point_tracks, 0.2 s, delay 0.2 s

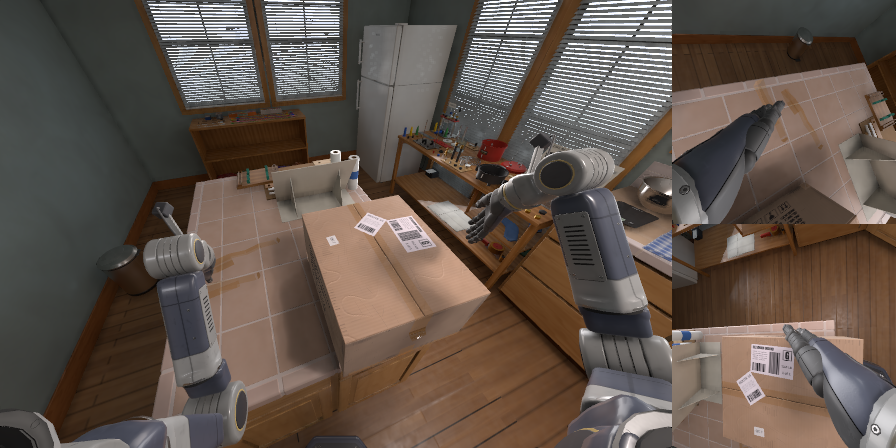R 291 -40 565, -70 -1 71, 62 48 62, 30, tips 56 104 74, 26 143 97, 4 153 102, -18 145 98, -40 123 85. L -295 62 606, 33 -16 93, 79 -49 -36, 29, tips 55 -104 74, 27 -143 97, 4 -153 102, -18 -142 101, -40 -123 85. Base. Head 0 41. Camera 1672, 0 -75 -66
0: (510.1, 204.8, 0.480)
1: (447.2, 201.6, 0.550)
2: (453.1, 212.0, 0.580)
3: (0.056, 0.104, 0.074)
4: (0.026, 0.143, 0.097)
5: (0.004, 0.153, 0.102)
6: (-0.018, 0.145, 0.098)
7: (-0.040, 0.123, 0.085)
10: (183.8, 259.9, 0.495)
11: (231.9, 241.9, 0.597)
12: (220.6, 250.1, 0.615)
13: (0.055, -0.104, 0.074)
14: (0.027, -0.143, 0.097)
15: (0.004, -0.153, 0.102)
16: (-0.018, -0.142, 0.101)
17: (-0.040, -0.123, 0.085)
base: (0.000, 0.000, 0.000)
head: (0.001, 0.721)

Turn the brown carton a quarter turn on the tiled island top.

0: (511.3, 203.6, 0.533)
1: (454.7, 208.7, 0.565)
2: (455.3, 216.9, 0.605)
3: (0.055, 0.103, 0.074)
4: (0.026, 0.143, 0.096)
5: (0.004, 0.154, 0.102)
7: (-0.040, 0.123, 0.086)
10: (211.4, 258.8, 0.476)
11: (263.3, 243.2, 0.563)
12: (253.5, 251.4, 0.588)
13: (0.056, -0.104, 0.074)
14: (0.027, -0.144, 0.097)
15: (0.004, -0.154, 0.102)
16: (-0.017, -0.145, 0.097)
17: (-0.039, -0.123, 0.085)
head: (0.001, 0.720)
